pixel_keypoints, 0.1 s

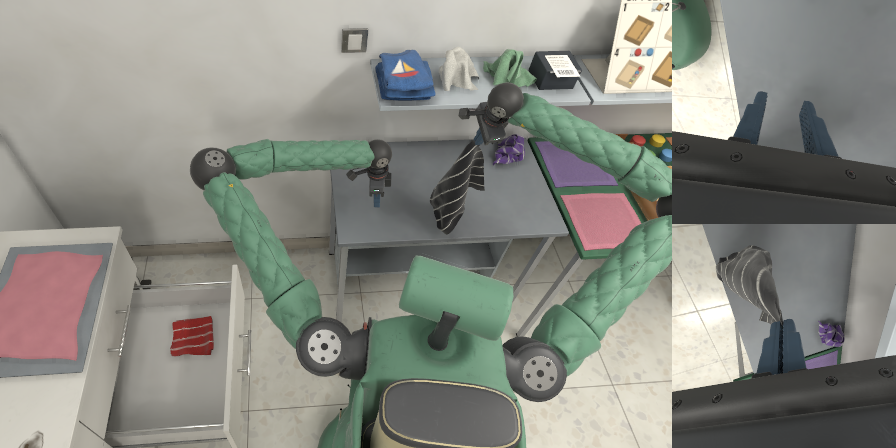R 423 -250 1462, -5 32 95, -17 -94 31, 2. L 139 -85 1672, 6 62 79, 9 -79 61, 37. Base. Camera 2120, 3 -61 -79

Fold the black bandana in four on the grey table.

R647333482634369485633363483 L540424500 B500500500
